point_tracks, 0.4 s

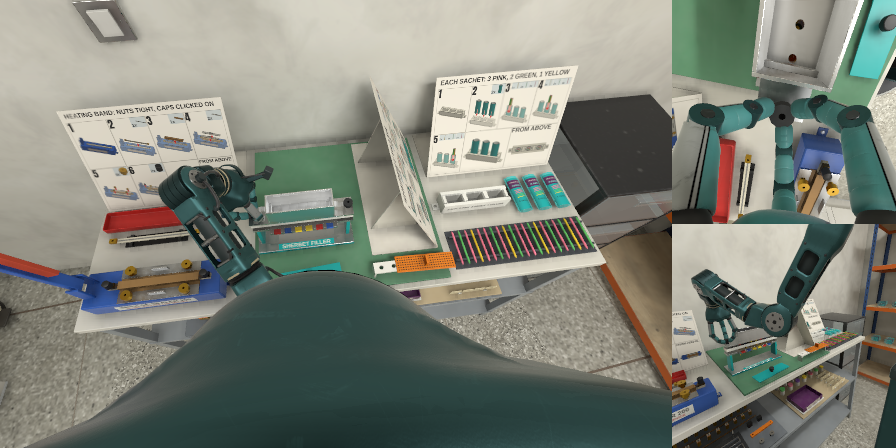R -212 -27 763, 16 42 89, -18 90 -39, 18, tips 0 -19 150, 14 8 150, -13 8 149. Base. Head -7 62. Camera 824, 0 -47 -88
0: (227.7, 187.0, 0.656)
1: (252.5, 205.5, 0.770)
2: (248.3, 218.8, 0.756)
3: (0.000, -0.019, 0.150)
4: (0.014, 0.008, 0.150)
5: (-0.013, 0.008, 0.149)
base: (0.000, 0.000, 0.000)
head: (-0.121, 1.082)

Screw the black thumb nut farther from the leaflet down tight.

0: (228.3, 182.5, 0.662)
1: (253.8, 208.4, 0.768)
2: (247.4, 214.7, 0.761)
3: (0.000, -0.013, 0.147)
4: (0.006, 0.003, 0.145)
5: (-0.005, 0.003, 0.145)
